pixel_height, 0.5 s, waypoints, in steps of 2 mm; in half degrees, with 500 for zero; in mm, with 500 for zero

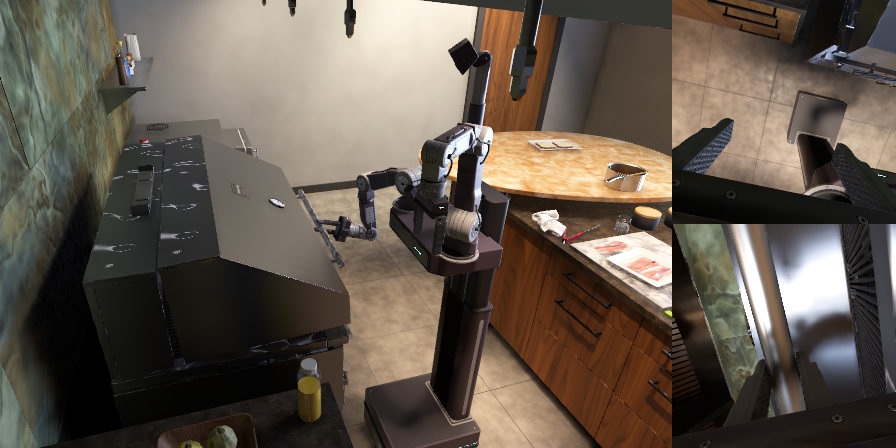R -72 1002 1852, -91 -29 -28, -28 96 -9, 29. L 267 675 1165, 0 100 0, -29 0 96, 110. Camera 2082, 0 47 88, 100 -1 0

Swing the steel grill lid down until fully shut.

R316227533500500499496 L426239704500500500500
